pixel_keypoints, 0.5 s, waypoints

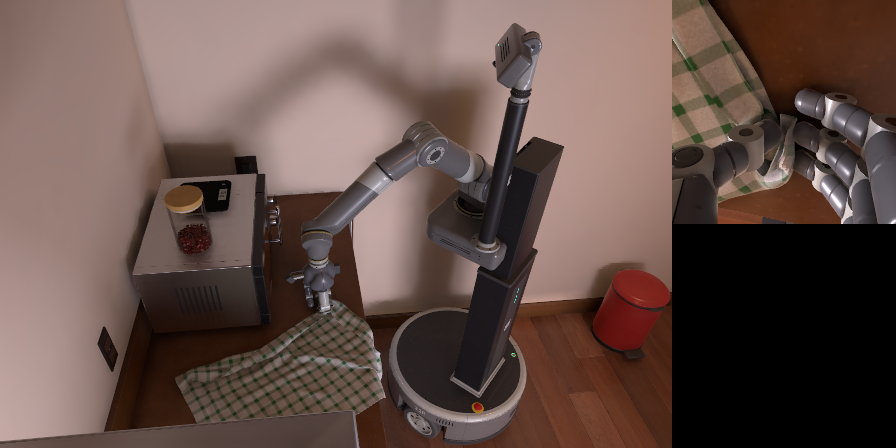R -48 254 1618, 3 80 60, -26 -57 78, 9, tips 0 -15 173, 30 18 177, 0 18 177, -30 18 177. Camera 2166, -1 -77 -64

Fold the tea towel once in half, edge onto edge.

R482578498485623500484617496t500503499i500497500m500496499r500497500
